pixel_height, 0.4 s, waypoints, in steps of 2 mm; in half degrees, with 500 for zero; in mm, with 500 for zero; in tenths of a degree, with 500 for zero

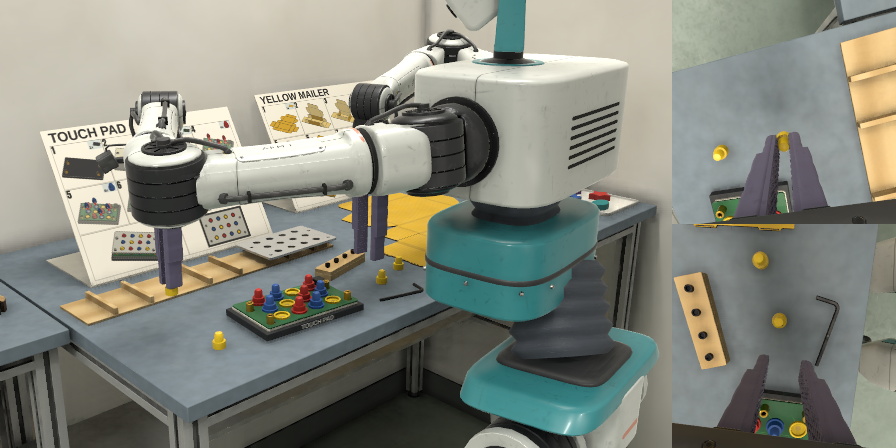R 58 455 1281, -1 100 0, 61 0 -79, 34. L -258 445 1120, -1 100 0, -61 -1 79, 12. Base. Camera 1354, 0 30 95, 100 0 0

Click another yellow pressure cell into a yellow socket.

R381259433500500499500 L217277454500500499488 B500500500
